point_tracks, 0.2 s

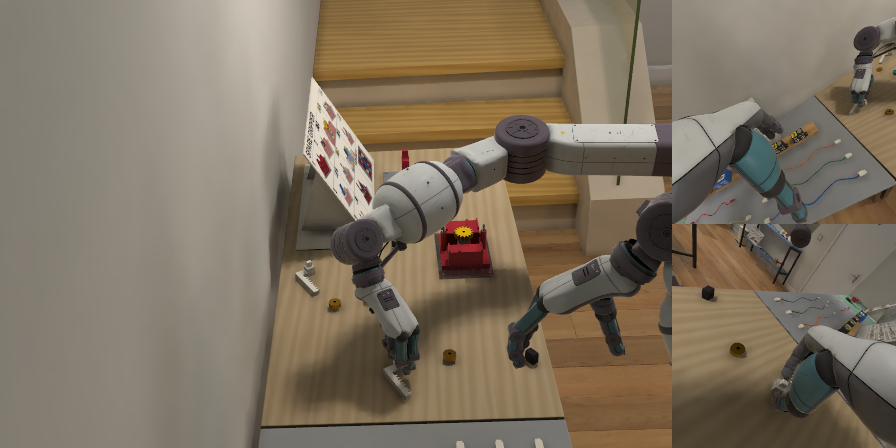R 126 268 1825, 7 84 54, 45 46 -77, 17, tips 21 32 153, 23 84 155, 9 54 93. L 339 181 1347, 7 84 54, 100 -5 -5, 119, tips 21 14 152, 30 -130 154, 6 -130 154. Base. Camera 1257, -7 -84 -54
0: (396.4, 310.6, 1.760)
1: (393.8, 352.9, 1.839)
2: (403.0, 363.5, 1.811)
3: (0.021, 0.032, 0.153)
4: (0.023, 0.084, 0.155)
5: (0.009, 0.054, 0.093)
10: (572.4, 281.0, 1.282)
11: (614.5, 344.9, 1.343)
12: (518.6, 348.6, 1.351)
13: (0.021, 0.014, 0.152)
14: (0.030, -0.130, 0.154)
15: (0.006, -0.130, 0.154)
base: (0.000, 0.000, 0.000)

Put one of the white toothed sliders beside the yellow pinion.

0: (396.5, 312.6, 1.763)
1: (394.8, 355.9, 1.839)
2: (402.1, 364.3, 1.817)
3: (0.021, 0.036, 0.153)
4: (0.024, 0.078, 0.155)
5: (0.008, 0.054, 0.093)
10: (572.4, 281.0, 1.282)
11: (614.5, 344.8, 1.344)
12: (518.6, 348.5, 1.351)
